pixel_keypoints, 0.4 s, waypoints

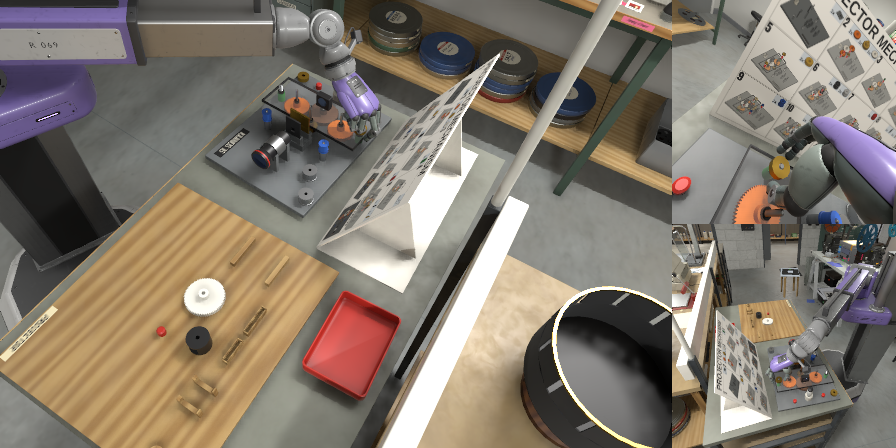R 54 -216 1092, -7 54 84, 73 60 -33, 39, tips 15 21 121, 24 75 123, 6 75 123, -9 31 78, -18 32 69. Base. Camera 842, 6 -56 -83

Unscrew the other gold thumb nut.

R530291500523342503523366496t501505500i500494500m500494500r500500499l500501501 B500500500
